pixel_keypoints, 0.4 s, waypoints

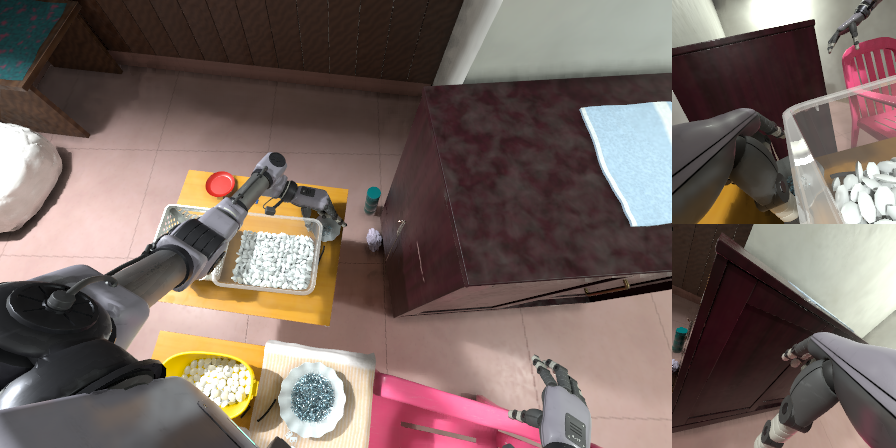R 379 326 608, 9 14 99, 53 -85 8, 96, tips 15 -12 123, 26 105 124, 5 106 125, -16 106 122, -40 102 103. L -28 1 927, 37 67 65, -92 18 34, 70, tips 15 13 123, 26 -102 125, 5 -43 74, -11 -40 66, -27 -38 60. Base. Head 38 69. Camera 905, 0 -36 -93

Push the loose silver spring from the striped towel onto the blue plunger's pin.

R729787500 L474458504476505505506496502t500500500i500497499m500500500r500500500l500500500
